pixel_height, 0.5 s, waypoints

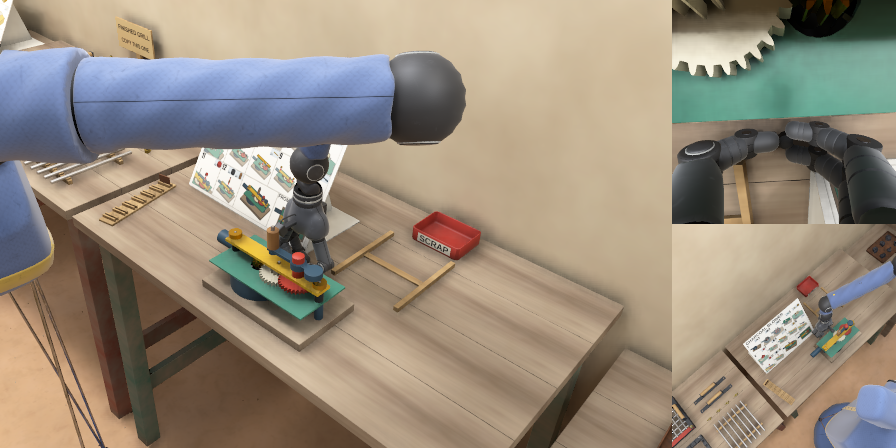R -35 886 1136, -3 100 3, -68 -4 73, 6, tips 0 -17 158, 15 11 160, -15 13 160. Base. Camera 889, 2 56 83, 100 -4 0

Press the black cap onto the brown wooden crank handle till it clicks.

R303264012500500500496t500502499i500499500m500498499 B500500500
